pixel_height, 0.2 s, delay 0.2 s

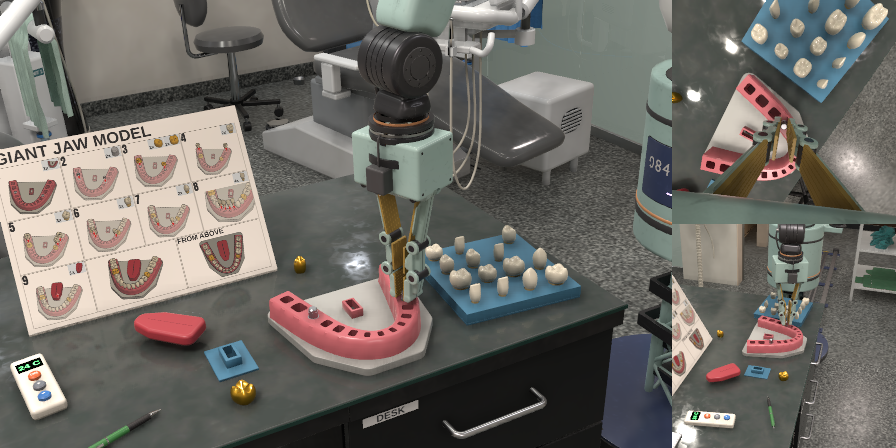R 66 614 1021, 0 100 0, 73 0 -68, 12. Base. Camera 689, -3 45 89, 100 6 0

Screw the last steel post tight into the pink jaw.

R405282074500499500515 B500500500
